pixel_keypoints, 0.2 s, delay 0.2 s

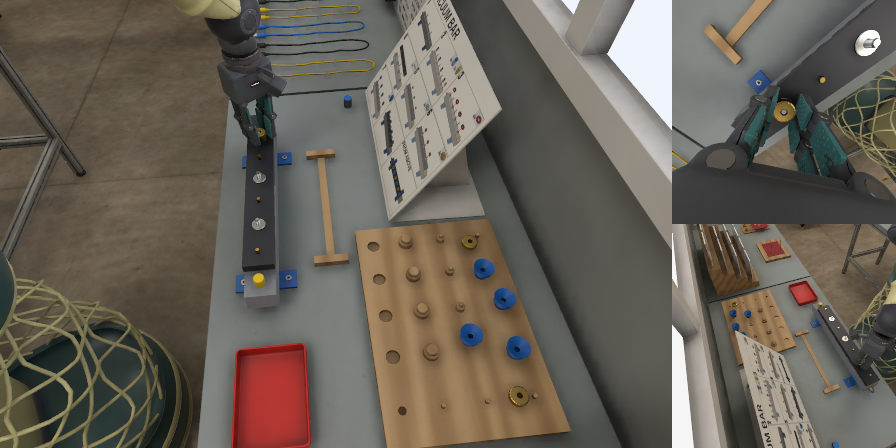R -154 -189 856, 3 60 80, -78 51 -36, 24. Camera 668, -3 -60 -80

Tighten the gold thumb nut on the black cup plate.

R410278501429344508414370492
